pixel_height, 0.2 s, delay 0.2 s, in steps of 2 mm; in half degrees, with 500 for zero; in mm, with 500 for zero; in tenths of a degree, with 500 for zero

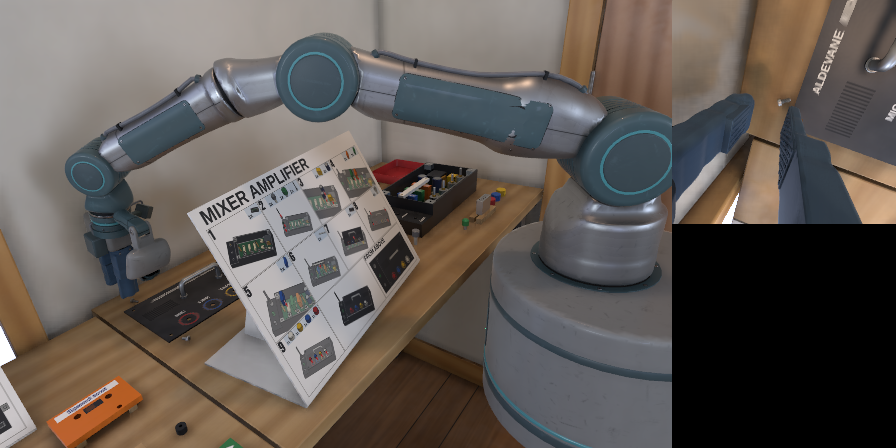R -418 439 702, -15 98 12, 77 19 -61, 30. Base. Camera 1282, -3 43 90, 100 7 0

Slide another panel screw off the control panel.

R128282426500502499488 B500500500
